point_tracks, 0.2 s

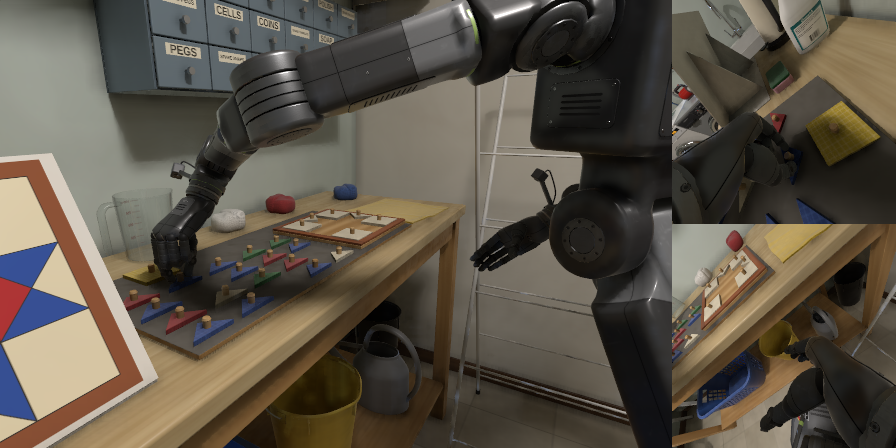R 358 74 913, -71 58 -40, -36 20 91, 96, tips 15 -12 123, 21 106 124, 4 106 125, -13 107 122, -28 104 102. L -284 88 725, 2 97 26, 52 -23 82, 9, tips 15 -29 125, 15 -64 126, 6 -43 74, -10 -40 66, -21 -39 59. Base. Camera 305, -1 -97 -26
0: (519.6, 224.5, 0.961)
1: (511.5, 251.9, 0.860)
2: (474.9, 258.2, 0.966)
3: (0.015, -0.012, 0.123)
4: (0.021, 0.106, 0.124)
5: (0.004, 0.106, 0.125)
6: (-0.013, 0.107, 0.122)
7: (-0.028, 0.104, 0.102)
10: (170.1, 206.7, 0.694)
11: (185.0, 268.7, 0.737)
12: (171.4, 274.1, 0.713)
13: (0.015, -0.029, 0.125)
14: (0.015, -0.064, 0.126)
15: (0.006, -0.043, 0.074)
16: (-0.010, -0.040, 0.066)
17: (-0.021, -0.039, 0.059)
base: (0.000, 0.000, 0.000)

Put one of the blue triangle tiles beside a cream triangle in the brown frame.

0: (519.7, 224.6, 0.961)
1: (511.6, 251.9, 0.860)
2: (475.0, 258.2, 0.966)
10: (170.1, 206.6, 0.694)
11: (182.9, 269.4, 0.734)
12: (173.6, 273.1, 0.717)
13: (0.015, -0.035, 0.125)
14: (0.016, -0.056, 0.126)
